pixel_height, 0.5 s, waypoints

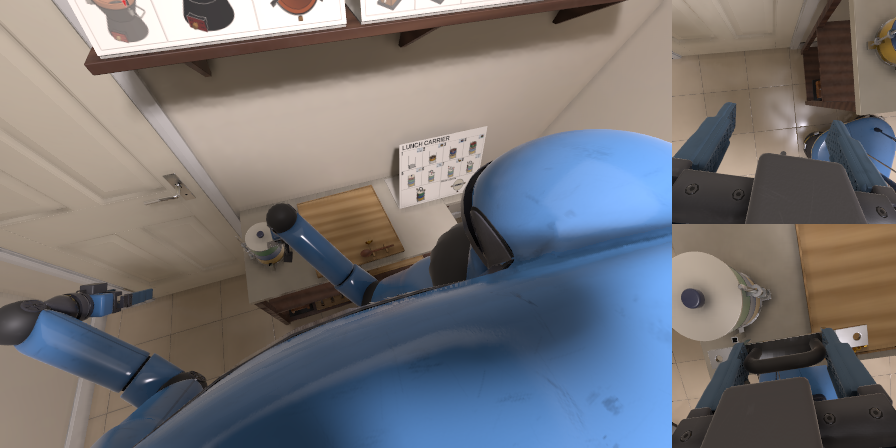R -153 705 361, -9 96 28, 95 0 30, 75. L -575 657 151, -1 91 43, 100 0 2, 94. Base. Camera 935, 0 87 50, 100 0 0

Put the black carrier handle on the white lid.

R258229241500500500490 L128294278 B500500500
